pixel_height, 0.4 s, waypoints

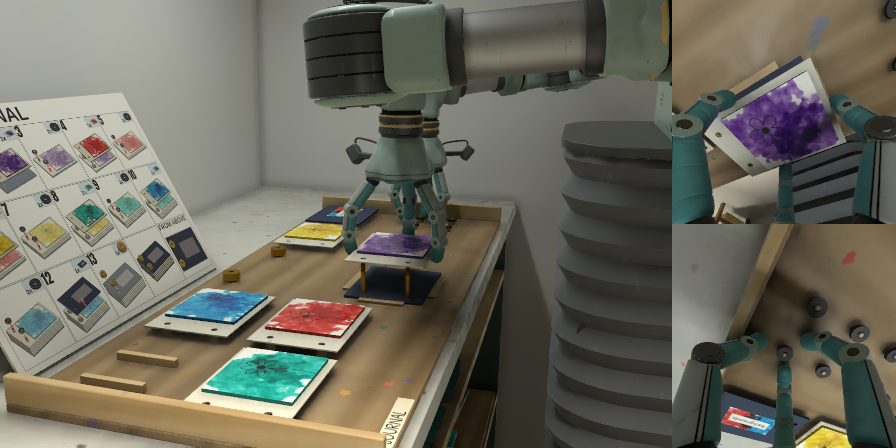R 161 301 1345, 0 100 0, -32 0 -95, 41, tips 0 -29 146, 25 15 147, -25 15 147. L 87 258 974, 0 100 0, 31 0 95, 112, tips 0 62 148, 58 -30 147, -58 -31 147. Base. Camera 325, 0 23 97, 100 0 0

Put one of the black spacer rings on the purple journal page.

R420214024500500500475t500512500i489493500m512493500 L397241068500500500485t500496500i483503501m516503501 B500500500
